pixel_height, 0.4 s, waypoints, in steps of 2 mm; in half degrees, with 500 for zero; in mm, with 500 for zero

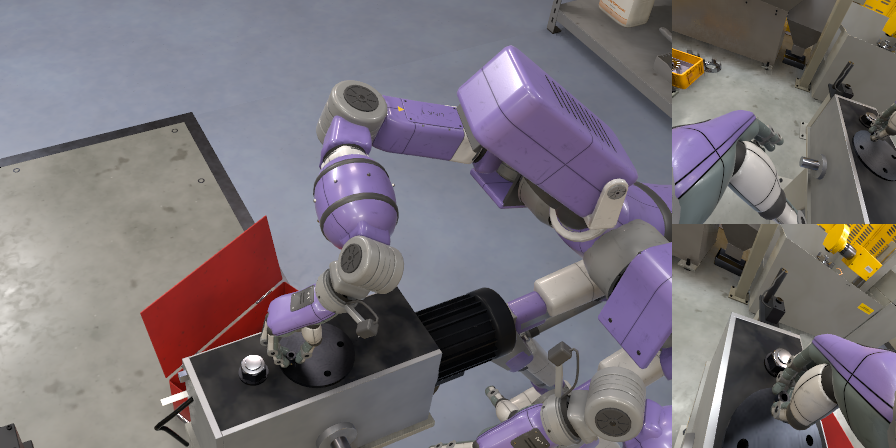R -19 1048 758, 1 100 0, -100 1 2, 7, tips 16 37 124, 24 59 125, 6 59 124, -10 40 60. L 222 1014 627, -38 66 64, 68 -27 68, 96, tips 15 12 123, 21 -106 124, 4 -106 125, -13 -107 122. Camera 1690, 3 71 70, 100 -4 0

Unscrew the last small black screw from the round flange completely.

R291353322500405500493t501517494i498490496m500493497r500501497 L464422338500500500500
